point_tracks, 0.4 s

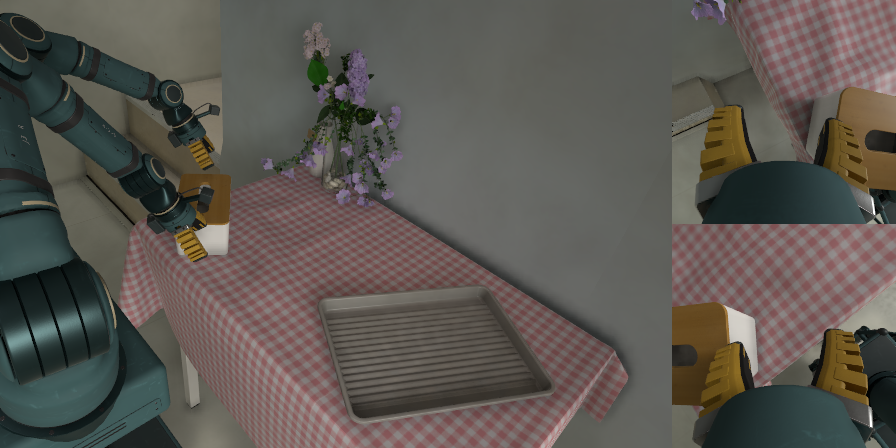R -295 35 1073, 38 64 67, 21 64 -74, 71. L -348 -181 1354, 41 72 56, 19 53 -82, 71. Camera 779, 11 -81 -57
0: (164.8, 201.8, 0.993)
1: (198.3, 225.5, 1.107)
2: (198.6, 253.5, 1.040)
10: (181.8, 119.7, 1.287)
11: (207.0, 163.9, 1.316)
12: (207.7, 149.7, 1.392)

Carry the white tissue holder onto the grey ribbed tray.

0: (172.9, 186.9, 0.969)
1: (196.6, 206.7, 1.092)
2: (208.8, 234.3, 1.038)
10: (171.9, 113.2, 1.233)
11: (203.5, 155.8, 1.279)
12: (196.6, 141.7, 1.346)
